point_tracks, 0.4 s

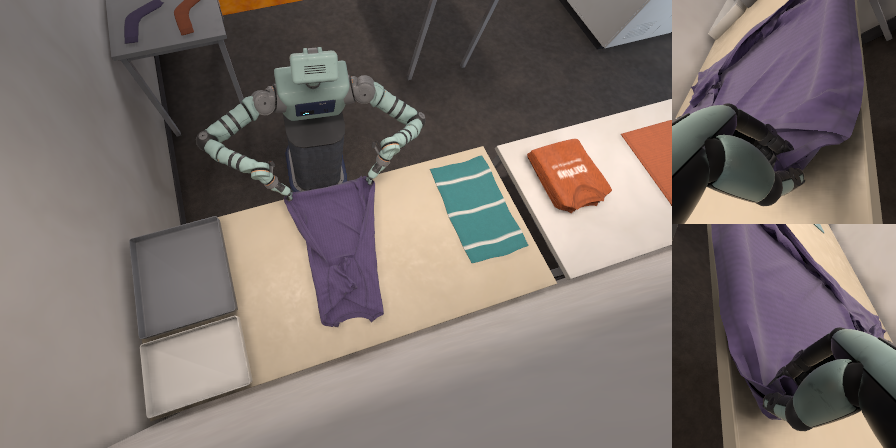R -233 -130 1510, -3 34 94, 88 45 -14, 1, tips 14 35 103, 16 49 105, 4 48 104. L 169 -214 1551, -3 34 94, 57 -77 30, 1, tips 14 -36 103, 19 -49 105, 4 -49 105. Base. Camera 1430, 3 -34 -94
0: (282.2, 183.8, 1.397)
1: (283.6, 194.4, 1.512)
2: (287.4, 196.4, 1.509)
3: (0.014, 0.035, 0.103)
4: (0.016, 0.049, 0.105)
5: (0.004, 0.048, 0.104)
10: (373.4, 166.3, 1.439)
11: (371.0, 177.2, 1.555)
12: (368.8, 180.4, 1.548)
13: (0.014, -0.036, 0.103)
14: (0.019, -0.049, 0.105)
15: (0.004, -0.049, 0.105)
base: (0.000, 0.000, 0.000)

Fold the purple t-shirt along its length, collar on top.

0: (289.0, 178.1, 1.377)
1: (290.0, 189.4, 1.491)
2: (293.6, 191.4, 1.488)
3: (0.015, 0.049, 0.097)
4: (0.017, 0.037, 0.101)
5: (0.003, 0.044, 0.102)
10: (366.9, 162.7, 1.408)
11: (365.1, 174.3, 1.524)
12: (362.8, 177.4, 1.518)
13: (0.015, -0.050, 0.096)
14: (0.017, -0.037, 0.100)
15: (0.004, -0.044, 0.102)
